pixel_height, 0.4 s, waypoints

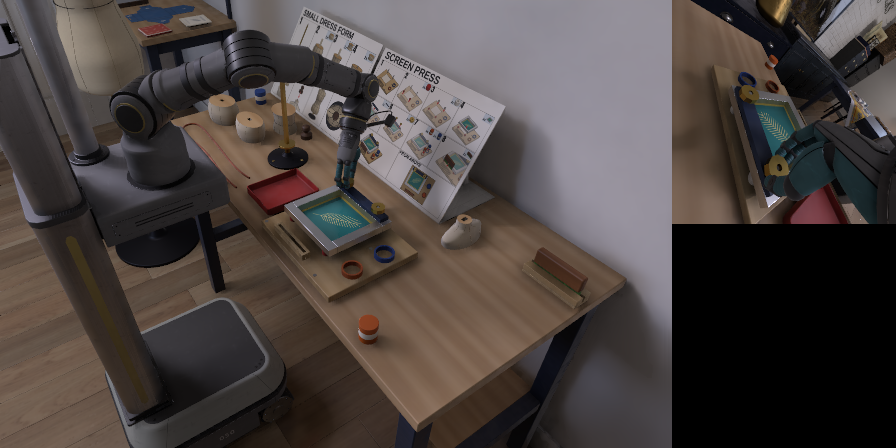R 27 682 979, 1 100 0, -42 0 -91, 25, tips 12 20 104, 18 57 105, 4 58 106. Base. Camera 762, 0 64 77, 100 0 0

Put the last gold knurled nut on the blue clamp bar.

R347179079500463501507t500496500i499504500m500504500 B500500500
